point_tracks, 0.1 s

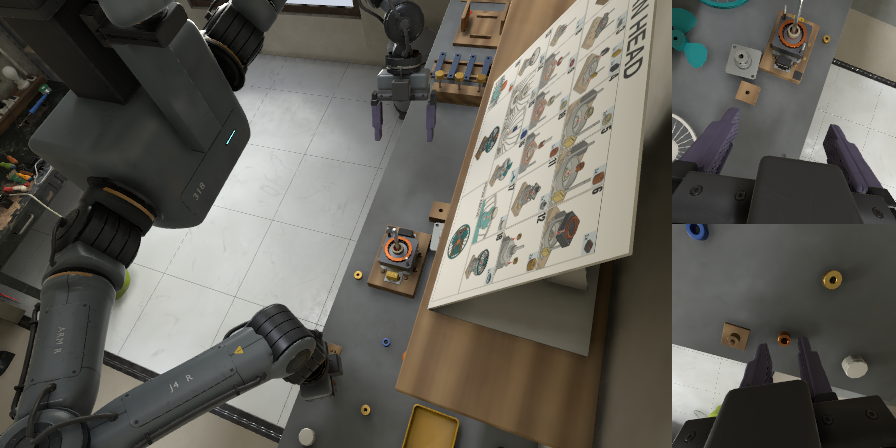R -17 300 841, 20 49 85, 15 84 -52, 31. L 138 -183 884, 8 86 51, -96 -7 27, 94. Base. Camera 907, -20 -48 -85
0: (310.5, 365.4, 0.739)
1: (324.3, 365.1, 0.854)
2: (328.1, 392.1, 0.828)
10: (402.8, 71.5, 0.822)
11: (375.4, 132.2, 0.899)
12: (431.5, 133.0, 0.868)
base: (0.000, 0.000, 0.000)

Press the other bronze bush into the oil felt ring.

0: (313.5, 369.0, 0.759)
1: (326.6, 368.2, 0.874)
2: (330.3, 394.6, 0.848)
10: (402.7, 71.3, 0.822)
11: (375.3, 132.1, 0.899)
12: (431.4, 132.8, 0.868)
